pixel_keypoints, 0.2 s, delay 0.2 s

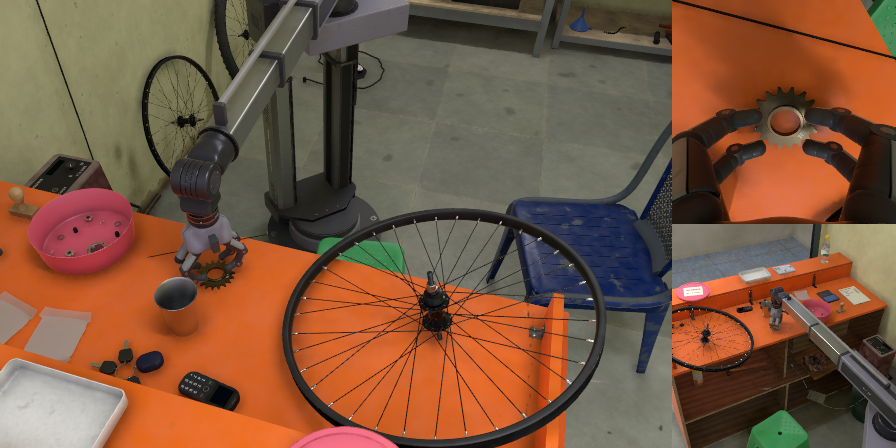R -252 95 1240, -2 71 70, 87 -34 36, 38, tips 19 -27 131, 18 27 131, -18 26 131, -18 -27 131. Camera 957, 1 -71 -70

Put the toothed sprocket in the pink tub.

R370508502364577501393561503t500500500i500500500m500500500r500500500
